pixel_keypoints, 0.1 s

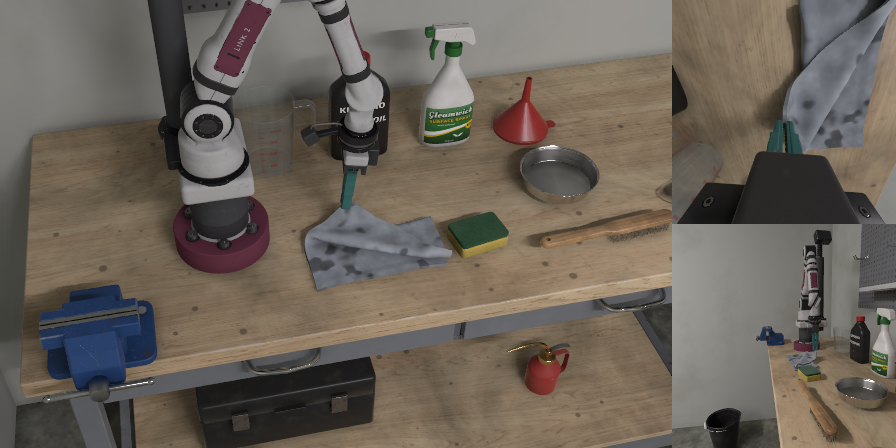R 18 -43 1578, -11 70 71, 5 71 -70, 3. Camera 1118, 0 -72 -69

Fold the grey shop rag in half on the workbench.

R517379469509446474507463471
